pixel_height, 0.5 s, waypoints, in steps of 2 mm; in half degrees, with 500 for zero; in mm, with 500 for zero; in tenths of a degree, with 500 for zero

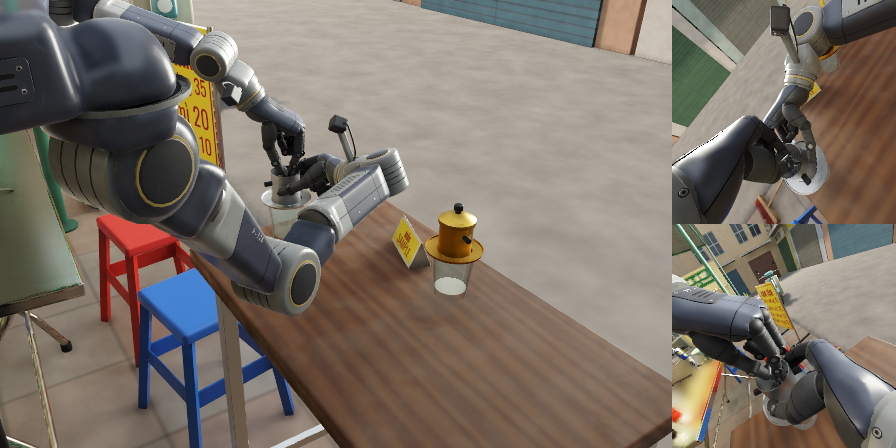R -89 501 1079, -87 47 14, 15 0 99, 49, tips 16 15 124, 24 79 125, 7 79 126, -10 43 56, -22 42 51. L -95 468 1078, -1 100 1, -99 -1 -13, 0, tips 15 -40 124, 16 -56 126, 6 -44 72, -10 -41 64, -21 -39 58. Base. Camera 1437, 0 48 88, 100 0 0

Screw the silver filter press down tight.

R287184467500500500486t499524495i498487499m500488497r500500500l501500501 L284166485499578499501t502489496i502511496m500500495r500499494l501499497
